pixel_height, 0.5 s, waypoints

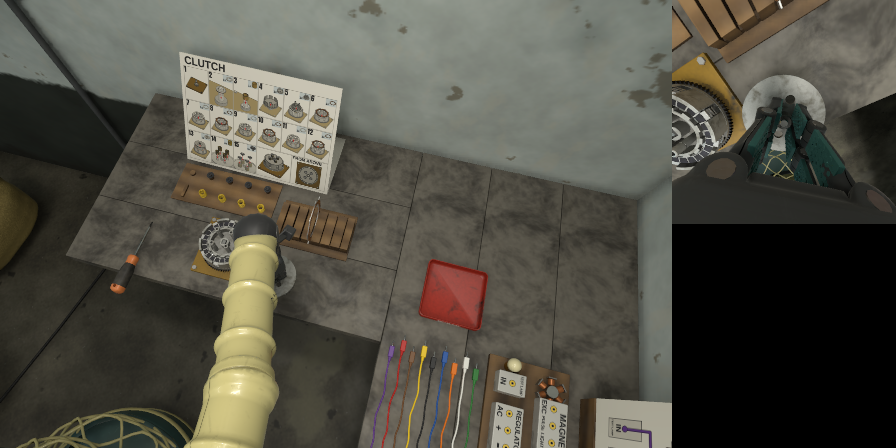R -154 988 310, 0 100 0, 51 0 -86, 16. Base. Camera 1071, 0 91 40, 100 0 0

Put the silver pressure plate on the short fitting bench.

R276279032500500499484 B500500499
